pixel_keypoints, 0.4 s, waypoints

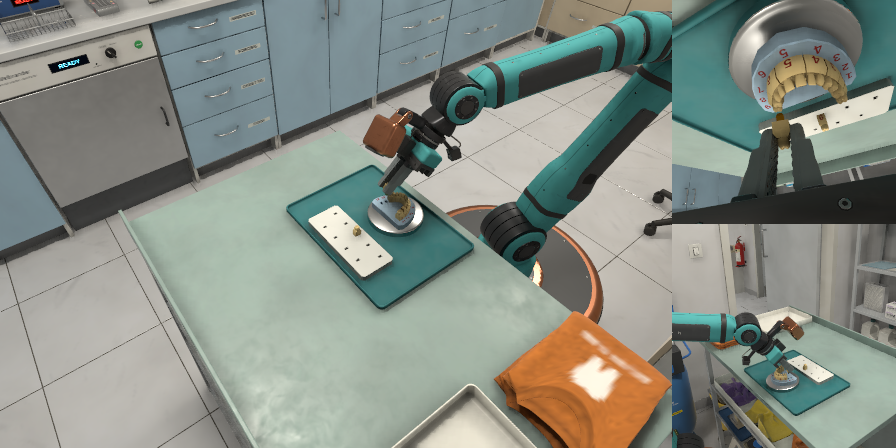R 109 -82 971, -56 72 40, 39 66 -64, 13. Camera 732, -1 -69 -72

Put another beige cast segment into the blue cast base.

R584387516547447512551456521
